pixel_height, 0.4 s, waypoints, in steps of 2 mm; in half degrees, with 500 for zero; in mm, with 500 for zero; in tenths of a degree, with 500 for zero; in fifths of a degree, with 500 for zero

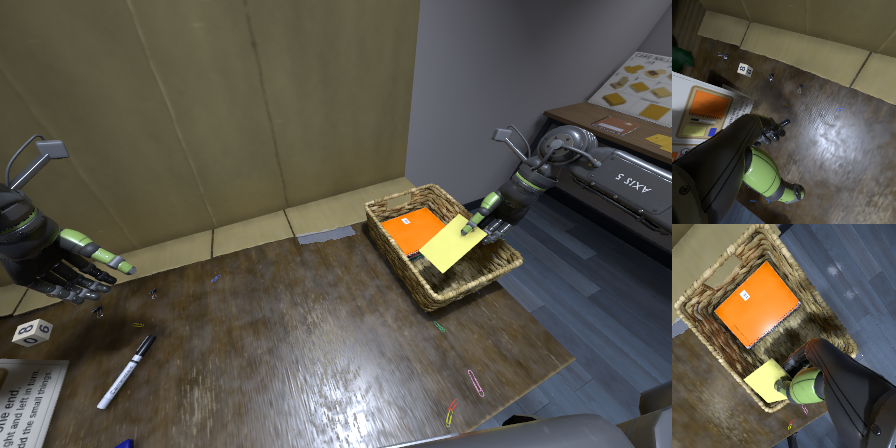R 297 401 367, -72 57 -40, 39 81 44, 0, tips 15 42 124, 20 55 126, 5 53 125, -12 49 121, -27 50 109. L -377 355 220, 58 81 -7, 80 -59 -9, 80, tips 15 1 124, 21 -95 125, 4 -94 126, -13 -94 121, -27 -93 108. Base. Head -8 46. Camera 1354, 0 72 69, 100 0 0

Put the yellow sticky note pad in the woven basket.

R452252433507511496500t500529486i499479490m500495497r500497499l500501500 L114275499500500500499t500500500m500500499l499497499 B500500500 E501500
